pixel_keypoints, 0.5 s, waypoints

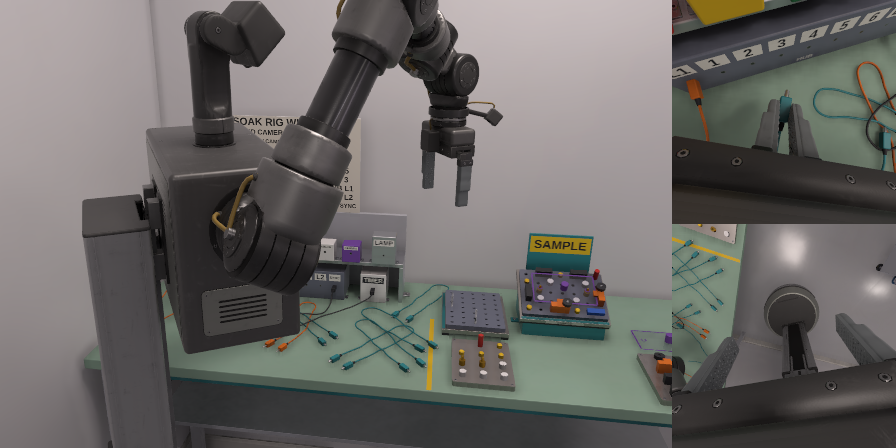R 197 -61 1150, 0 94 33, 35 31 -88, 110. L -270 157 1900, 31 58 75, 78 29 -55, 12. Base. Camera 883, 0 -94 -33

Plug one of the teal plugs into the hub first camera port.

R610351500 L396496456394532466388526457 B500500500
